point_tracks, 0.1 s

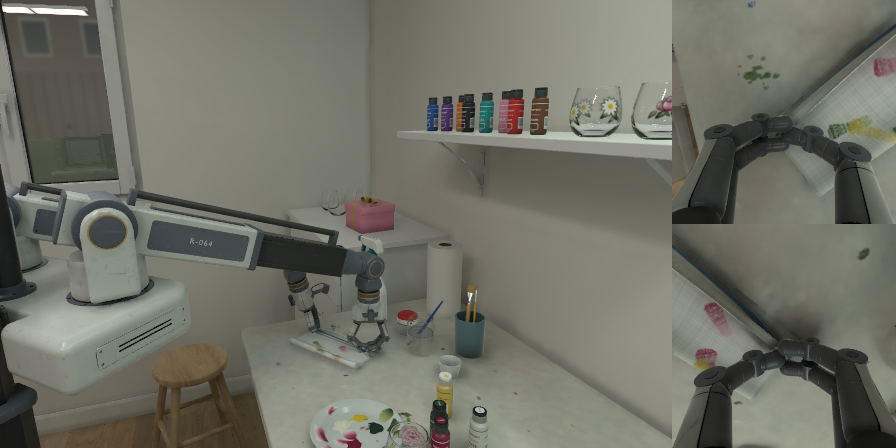R 90 346 1232, 2 97 23, 100 -4 9, 0, tips 0 -8 129, 12 3 130, -12 3 130. L -63 318 1359, 29 90 34, 11 32 -94, 0, tips 0 6 129, 12 0 130, -12 -1 130. Camera 639, -3 -97 -23
0: (367.7, 308.2, 1.204)
1: (364.2, 349.0, 1.231)
2: (371.4, 348.5, 1.233)
3: (0.000, -0.008, 0.129)
4: (0.012, 0.003, 0.130)
5: (-0.012, 0.003, 0.130)
10: (301.8, 294.6, 1.318)
11: (314.4, 329.7, 1.349)
12: (313.9, 326.2, 1.368)
13: (0.000, 0.006, 0.129)
14: (0.012, 0.000, 0.130)
15: (-0.012, -0.001, 0.130)

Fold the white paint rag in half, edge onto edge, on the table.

0: (369.1, 309.3, 1.209)
1: (365.5, 349.8, 1.236)
2: (372.9, 349.4, 1.238)
3: (0.000, -0.001, 0.125)
4: (0.012, -0.002, 0.127)
5: (-0.012, -0.003, 0.127)
10: (301.8, 296.0, 1.323)
11: (315.8, 330.3, 1.356)
12: (315.3, 326.6, 1.374)
13: (0.000, 0.000, 0.125)
14: (0.012, 0.004, 0.127)
15: (-0.012, 0.004, 0.127)
